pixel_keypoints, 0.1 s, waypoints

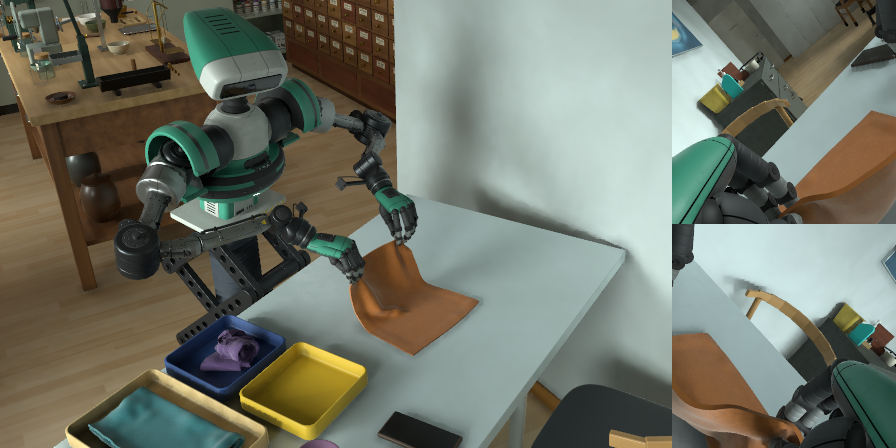R 40 122 1745, 39 85 36, 89 -25 -37, 0, tips 15 45 122, 19 57 126, 4 56 125, -12 51 121, -28 52 110. L 164 39 1887, 23 96 17, -45 -5 89, 0, tips 17 -44 123, 23 -56 126, 3 -53 125, -12 -48 122, -28 -50 109. Base. Camera 1075, -6 -88 -47

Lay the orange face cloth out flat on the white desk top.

R493516507509580507516577508t503520490i500483493m501493496r500501500l500501500 L549459506557524507561525507t501478489i497516493m501506497r500499500l500499500 B500500500
